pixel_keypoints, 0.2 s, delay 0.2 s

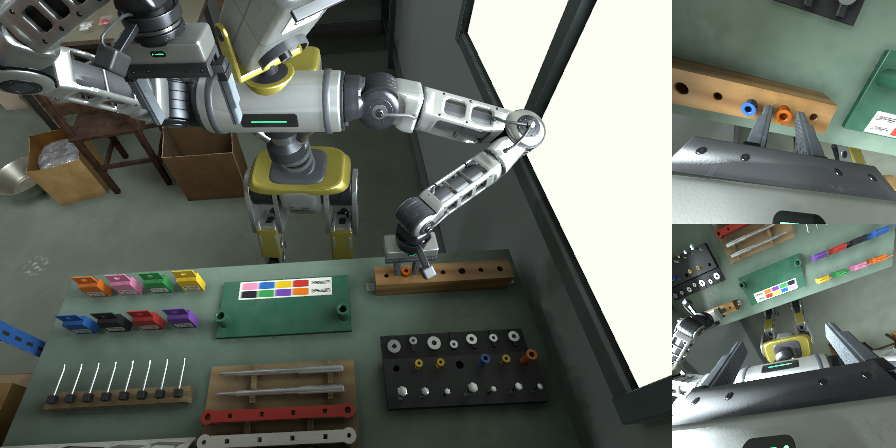R -206 -162 552, 6 59 81, -100 -2 9, 110. L 167 109 897, 6 59 80, -100 7 2, 32. Base. Camera 881, -6 -59 -81

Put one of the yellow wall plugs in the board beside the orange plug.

R324214500 L576526462 B500500500
